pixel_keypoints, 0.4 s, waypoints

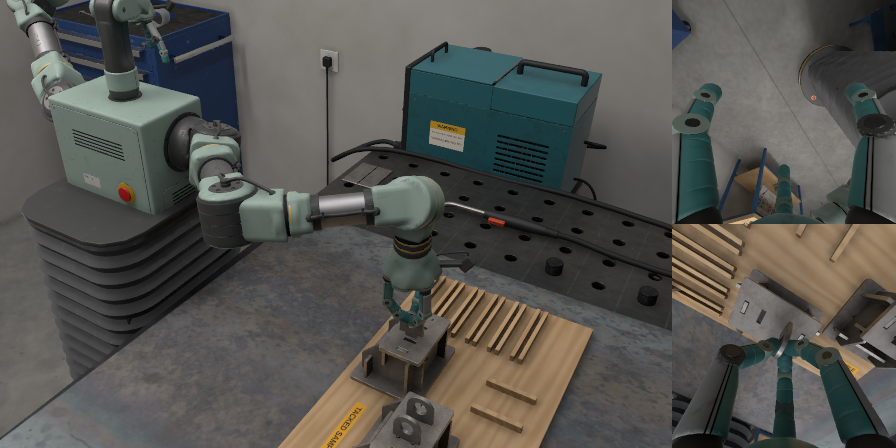R 128 156 1151, 6 79 61, -53 54 -66, 1, tips 0 -12 146, 6 4 145, -5 4 145. L -515 -455 1798, 0 84 53, 85 28 -44, 142, tips 0 82 147, 71 -41 147, -71 -41 147. Base. Camera 911, 0 -84 -54

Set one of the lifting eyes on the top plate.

R576563501576634504570648501t499518490i485487488m518489487 L300177500330253500286237500 B500500500
